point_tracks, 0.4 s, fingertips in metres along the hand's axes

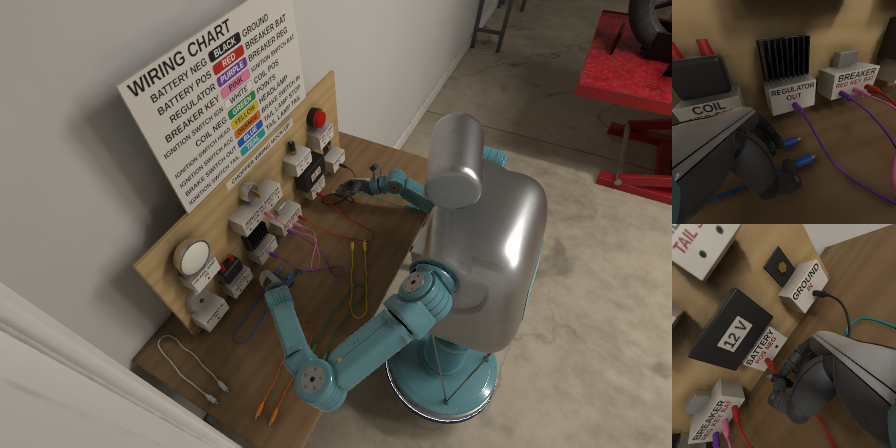R 3 -106 1423, -88 47 -5, -24 -36 90, 1, tips 20 34 106, 19 56 109, 6 44 64. L -175 180 1278, 34 11 94, 87 35 -35, 11, tips 18 -29 106, 18 -65 107, 6 -44 74. Base. Camera 1927, -6 -62 -78
0: (364.6, 179.0, 1.429)
1: (336.6, 194.9, 1.413)
2: (335.2, 193.2, 1.432)
3 thumb: (0.020, 0.034, 0.106)
4 index: (0.019, 0.056, 0.109)
5 middle: (0.006, 0.044, 0.064)
10: (263.6, 278.6, 1.166)
11: (285.9, 279.4, 1.273)
12: (278.3, 275.7, 1.284)
13 thumb: (0.018, -0.029, 0.106)
14 index: (0.018, -0.065, 0.107)
15 middle: (0.006, -0.044, 0.074)
base: (0.000, 0.000, 0.000)

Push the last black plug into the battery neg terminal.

0: (365.4, 178.1, 1.427)
1: (336.8, 193.5, 1.425)
2: (336.6, 192.9, 1.445)
3 thumb: (0.019, 0.037, 0.104)
4 index: (0.019, 0.053, 0.107)
5 middle: (0.006, 0.045, 0.064)
10: (263.5, 278.5, 1.165)
11: (285.7, 279.3, 1.272)
12: (278.2, 275.7, 1.283)
